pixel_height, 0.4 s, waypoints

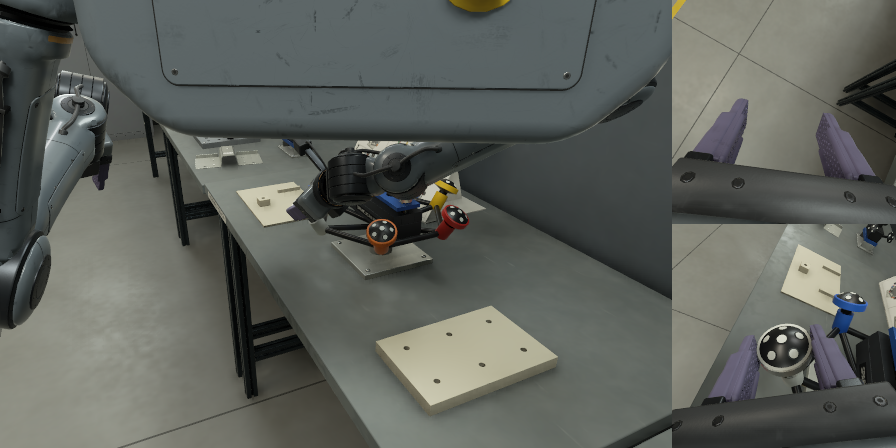R -60 376 894, -40 50 77, 62 -47 63, 52. L -464 326 853, -41 82 40, 71 0 71, 70. Base. Camera 531, 0 43 90, 100 0 0

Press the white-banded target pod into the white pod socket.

R305203151501500500490 L074185204 B500500500
